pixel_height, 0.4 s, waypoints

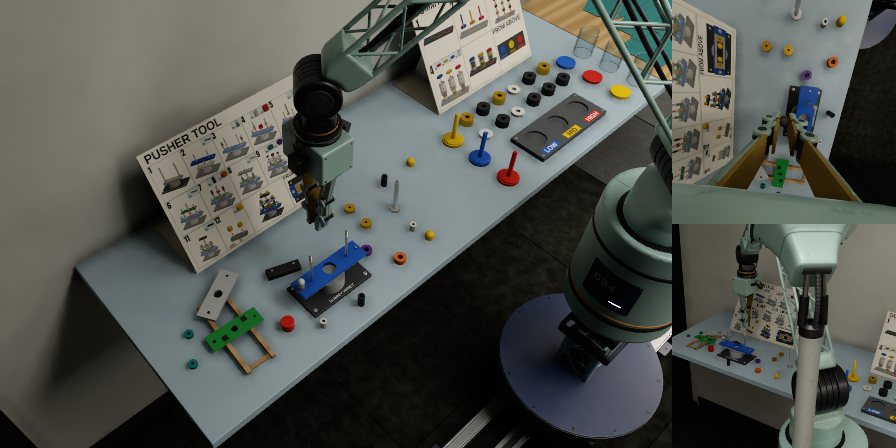R -41 1028 881, -2 100 0, 66 1 -75, 14. Base. Camera 1197, 0 77 64, 100 0 0

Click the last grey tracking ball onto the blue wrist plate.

R352217167500500497486 B500500500
